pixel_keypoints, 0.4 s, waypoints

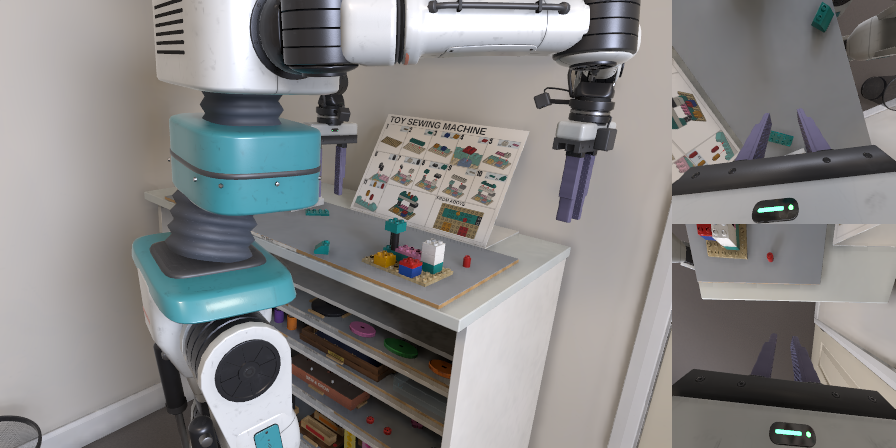R 426 -19 909, -5 95 30, 76 -16 63, 26. L -21 -82 1230, -4 95 30, -87 12 -48, 48. Base. Camera 395, 5 -95 -30

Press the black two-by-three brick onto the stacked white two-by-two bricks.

R744385500 L460372606446438609471436598
